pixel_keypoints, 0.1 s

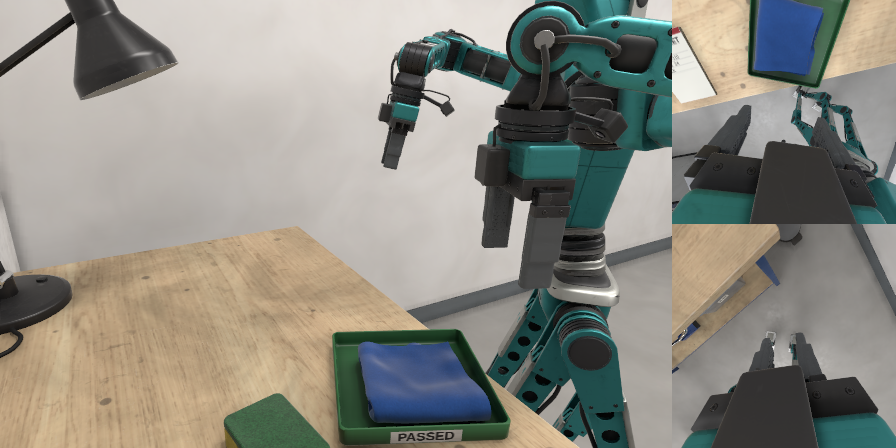R 116 -135 984, -21 93 30, -1 -31 95, 34. L 187 32 482, 0 94 34, -6 -34 94, 90. Camera 354, 0 -94 -33

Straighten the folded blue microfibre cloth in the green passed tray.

done
